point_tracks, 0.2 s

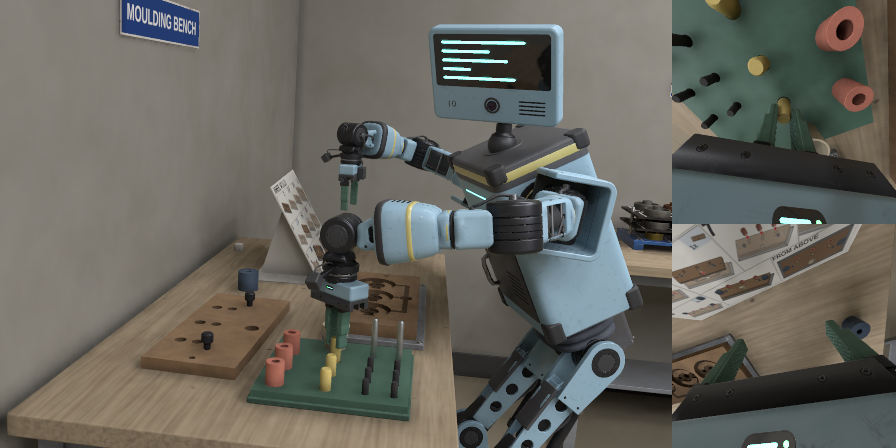R 40 -63 2130, -4 98 19, 25 -17 95, 110. L 0 221 1342, -6 98 19, -67 -18 72, 18. Base. Camera 519, 6 -98 -19
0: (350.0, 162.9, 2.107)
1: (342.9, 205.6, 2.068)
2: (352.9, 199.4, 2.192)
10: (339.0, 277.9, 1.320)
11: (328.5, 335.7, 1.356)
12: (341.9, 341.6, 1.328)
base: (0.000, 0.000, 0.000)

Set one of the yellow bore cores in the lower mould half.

0: (350.0, 162.9, 2.107)
1: (343.0, 205.6, 2.068)
2: (352.9, 199.4, 2.192)
10: (340.2, 261.1, 1.316)
11: (332.8, 320.7, 1.346)
12: (339.9, 323.7, 1.332)
